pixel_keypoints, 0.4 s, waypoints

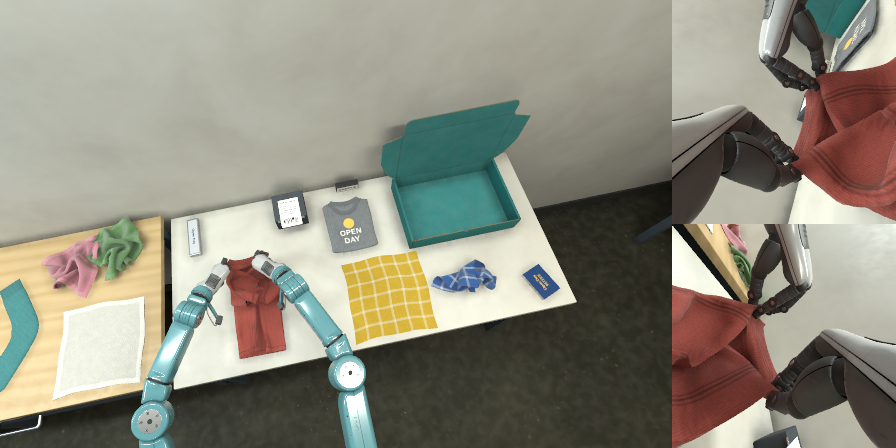R -242 118 1315, -12 -18 98, -85 -49 -19, 1, tips 14 34 125, 20 49 125, 3 51 127. L -372 147 1309, -6 -19 98, -52 85 13, 0, tips 16 -38 125, 22 -51 126, 3 -48 125. Base. Camera 1344, -5 -42 -90

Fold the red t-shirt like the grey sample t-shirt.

R426566492429552492427550493t503522492i499487494m501492496 L381582492t501481493i497514495m501505497
